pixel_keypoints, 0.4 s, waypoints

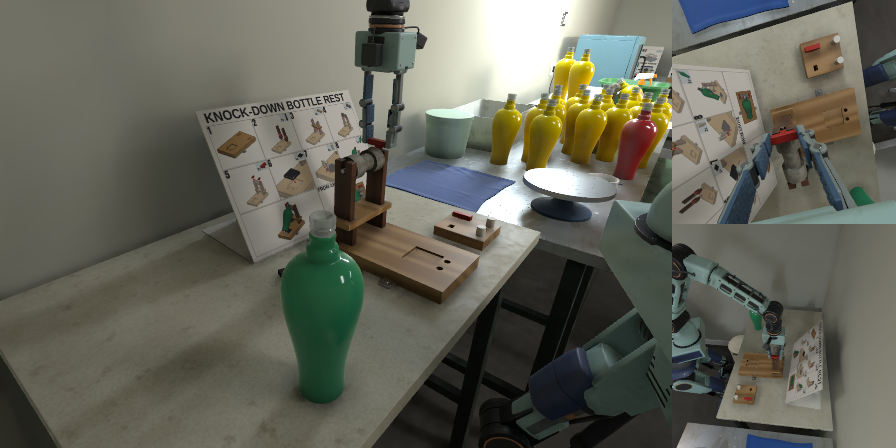R 86 -177 797, -2 89 45, 77 30 -57, 43. Base. Camera 420, 2 -89 -45

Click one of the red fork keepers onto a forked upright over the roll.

R546277506531369502554376510 B500500500
